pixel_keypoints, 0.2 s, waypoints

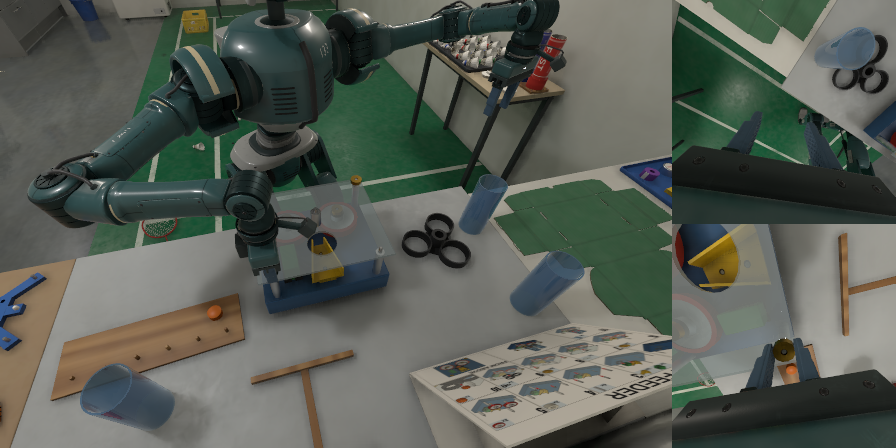R -132 93 614, -1 65 76, 24 74 -63, 27. L 429 -312 805, -1 65 76, -81 43 -39, 60. Base. Camera 693, 1 -65 -76

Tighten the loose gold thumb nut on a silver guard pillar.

R424510501432548509436586493 L679253500 B500500500
